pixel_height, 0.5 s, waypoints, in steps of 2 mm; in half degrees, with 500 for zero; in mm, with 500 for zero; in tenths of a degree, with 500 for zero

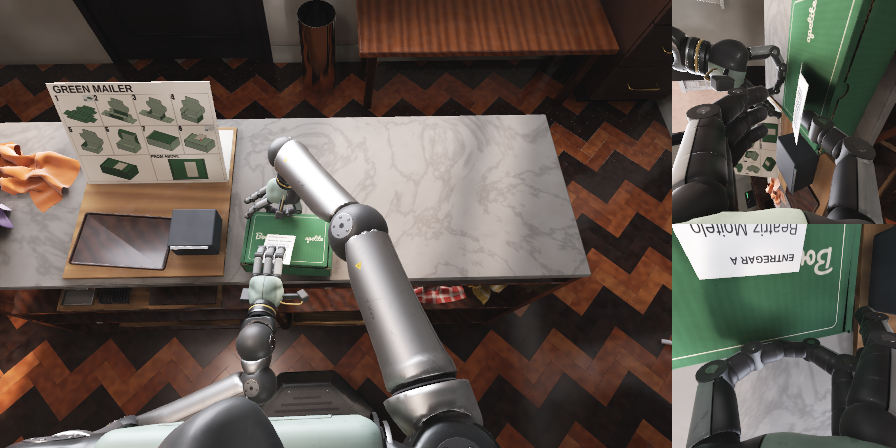R -154 1011 473, -27 95 -15, -96 -27 8, 0, tips 0 -8 128, 23 77 145, 0 3 130, -23 87 142. L -146 936 315, 4 43 90, -2 90 -43, 34, tips 0 26 144, 23 -25 146, 0 -25 147, -23 -24 146. Base. Camera 1940, 1 92 40, 100 -1 0

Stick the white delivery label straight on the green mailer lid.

R277213463500500501500t500513491i500501500m500479484r500503499 L229257516500500500501t500502500i500500500m500500500r500500500 B500500500
